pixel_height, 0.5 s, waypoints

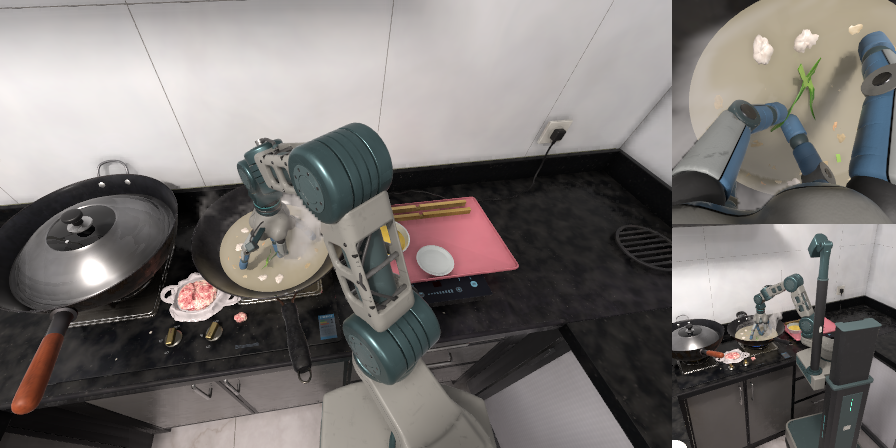R -151 638 472, 0 100 0, -48 0 87, 0, tips 0 -9 159, 97 0 156, 0 8 160, -97 0 156. Base. Head 2 49. Camera 756, 0 75 66, 100 0 0

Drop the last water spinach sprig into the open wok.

R278249118500500500635t500423501i496500501m500580500r503500501 E501500
